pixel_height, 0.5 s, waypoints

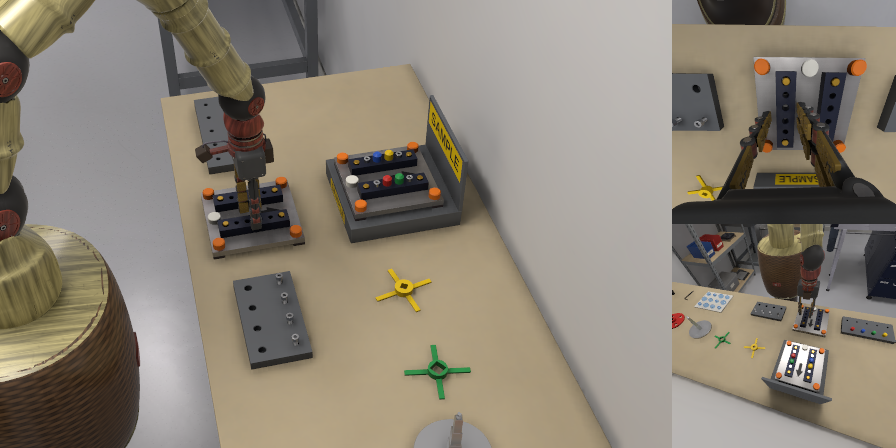R -162 1233 1313, 1 100 1, -28 -1 96, 42. Base. Camera 1298, 0 69 72, 100 0 0

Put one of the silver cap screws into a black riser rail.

R263226086499412499482 B500500500
